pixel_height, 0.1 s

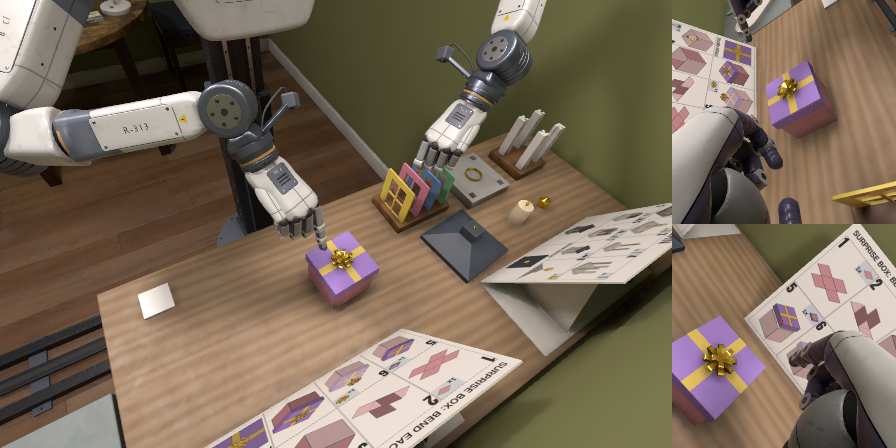R -32 478 347, 0 100 0, 79 0 -62, 72, tips 15 -12 123, 15 106 124, 6 44 74, -10 40 66, -21 39 60. L 229 467 510, 0 100 0, 70 0 71, 15, tips 17 -25 106, 17 -68 108, 6 -44 74, -10 -40 66, -22 -39 60. Camera 687, 6 80 60, 100 -8 0

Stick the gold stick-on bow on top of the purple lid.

R271223218500507500499t500500500i500500500m500500499r500500499l500500500 L428164220500500500501t500500500i500500500m500500500r500499500l501500500
